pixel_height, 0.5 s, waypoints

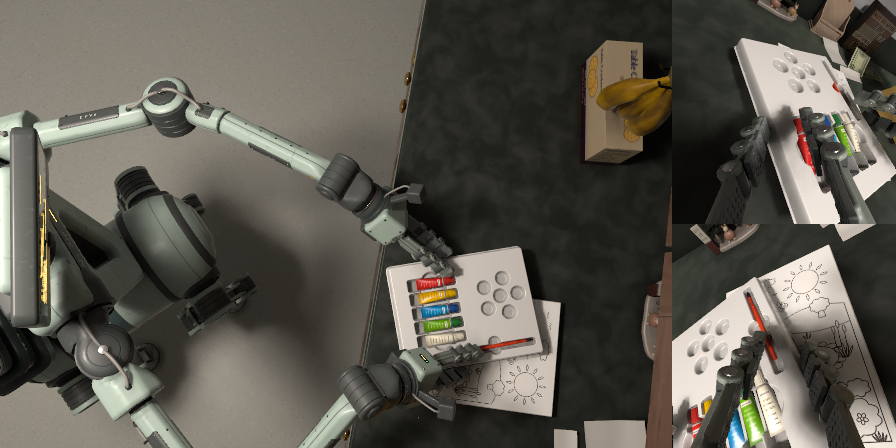R 217 1023 -87, 75 65 11, -37 55 -75, 39. L 181 1027 93, 74 46 -49, -9 -65 -75, 35. Camera 1094, 0 99 15, 100 0 0

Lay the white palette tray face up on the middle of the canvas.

R460359052502500501498 L438267051498505499498
